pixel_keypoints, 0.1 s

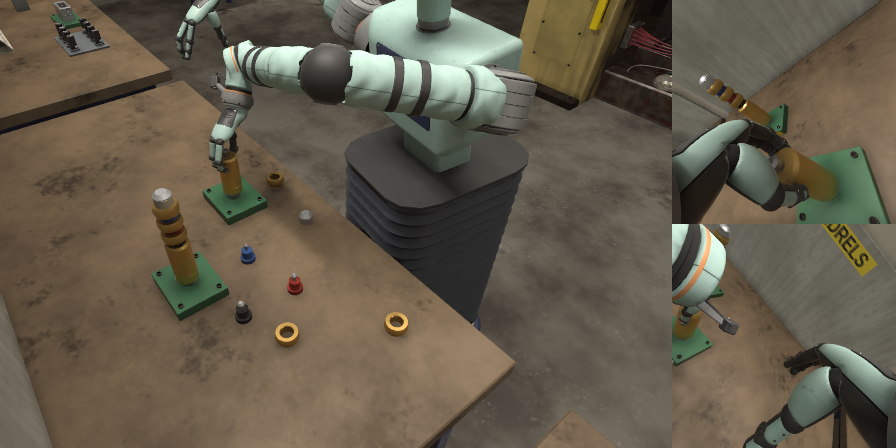R -292 -393 1063, 0 73 68, -75 45 -48, 81, tips 13 -10 103, 18 89 104, 3 89 105. L -230 -134 1009, 0 73 68, 34 -64 69, 35, tips 12 -16 104, 21 -63 105, 5 -63 105. Base. Camera 705, 0 -73 -68

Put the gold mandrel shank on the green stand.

R359154501 L382329500397396494386411506t503470490i498516496m499516495 B500500500
